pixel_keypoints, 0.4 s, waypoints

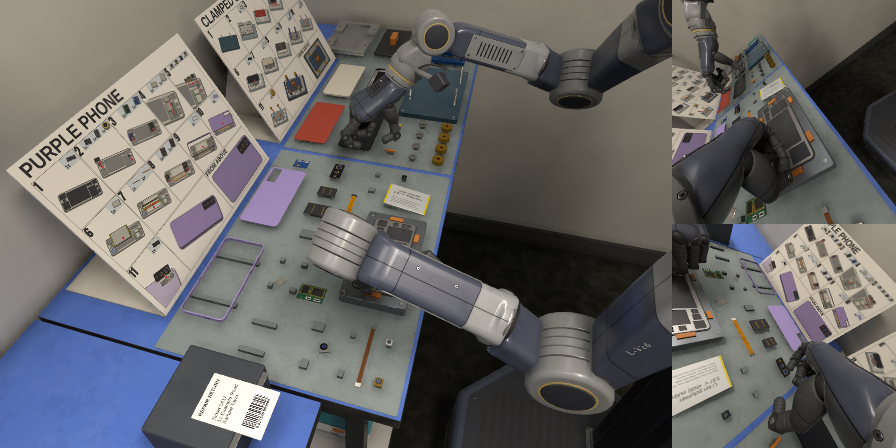R 70 -153 955, 3 71 70, -96 21 -17, 26, tips 16 18 106, 17 75 107, 6 44 75, -10 40 66, -21 39 60. L 56 93 773, 3 71 71, -26 69 -68, 0, tips 17 -41 107, 19 -52 109, 6 -43 74, -10 -40 66, -21 -39 59. Base. Camera 636, -3 -71 -71

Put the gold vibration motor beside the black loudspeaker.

R535302500544380499524387500t500500500i500500500m500500500r499500500l500500500 L536512508t500497497i501505497m500500496r500500496l501499496 B500500500
